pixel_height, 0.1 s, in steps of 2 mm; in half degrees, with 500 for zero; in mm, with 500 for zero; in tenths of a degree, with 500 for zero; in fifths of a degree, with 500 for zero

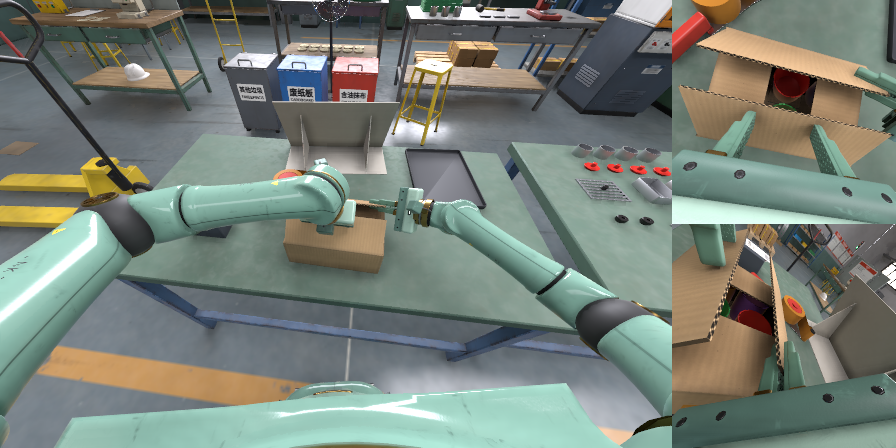R 107 459 429, -82 30 49, 9 -77 63, 3. L -11 429 345, 7 88 46, 99 0 -14, 70. Base. Head -3 52. Camera 1358, 0 79 62, 100 0 0

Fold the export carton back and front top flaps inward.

R374199454481499503497 L329223470500500500501 B500500500 E500500
